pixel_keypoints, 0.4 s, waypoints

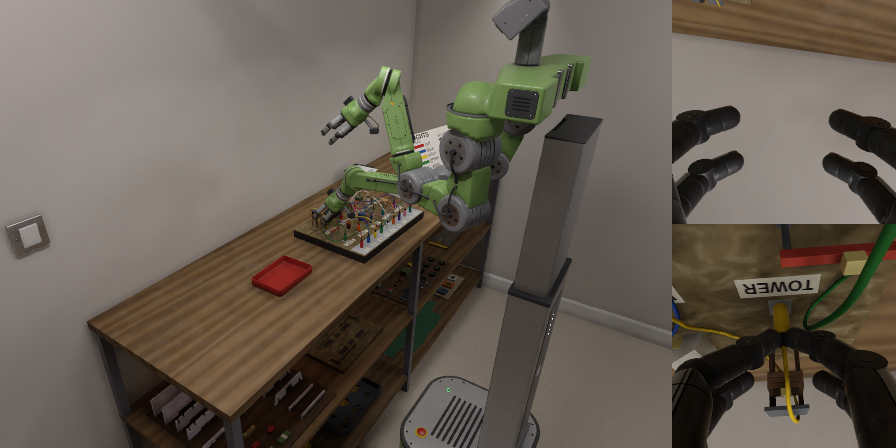R -48 -22 1852, -47 57 68, -62 33 -71, 1, tips 18 -9 146, 18 8 146, -18 30 145, -18 -32 147. L -11 -284 1494, -64 48 60, -44 42 -80, 60, tips 18 38 138, 18 -38 139, -18 -38 138, -18 38 139. Base. Camera 921, 0 -89 -47

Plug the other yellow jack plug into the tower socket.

R501465502493489510482496494t501476500i500527499m500499502r500504500 L519331501489372498501361503t500499500i500500500m500500500r500500500 B500500500
